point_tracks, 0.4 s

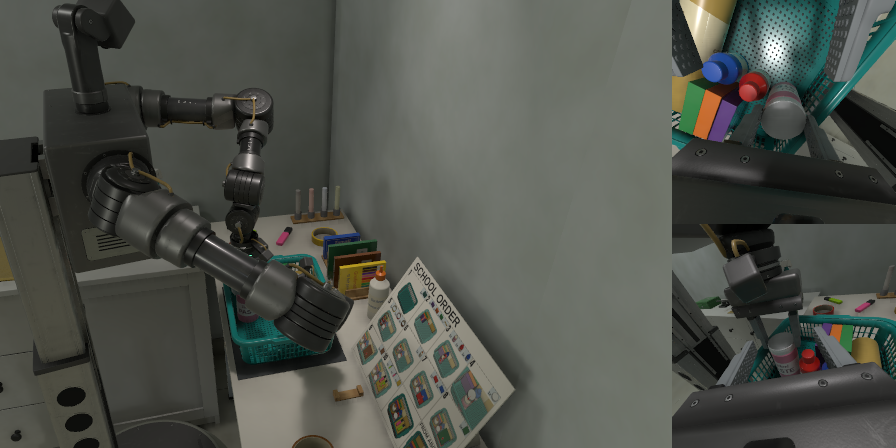R -167 139 1339, -70 -23 67, 71 -33 62, 80. L -232 160 1400, -4 86 50, -83 25 -49, 58. Base. Camera 1820, 4 -86 -51
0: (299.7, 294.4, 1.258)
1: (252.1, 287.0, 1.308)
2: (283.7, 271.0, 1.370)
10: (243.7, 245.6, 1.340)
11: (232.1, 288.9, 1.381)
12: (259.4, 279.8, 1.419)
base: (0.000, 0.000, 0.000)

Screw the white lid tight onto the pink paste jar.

0: (299.6, 294.4, 1.257)
1: (251.9, 287.0, 1.307)
2: (283.6, 271.0, 1.370)
10: (243.8, 245.7, 1.339)
11: (230.2, 289.7, 1.378)
12: (261.3, 279.3, 1.422)
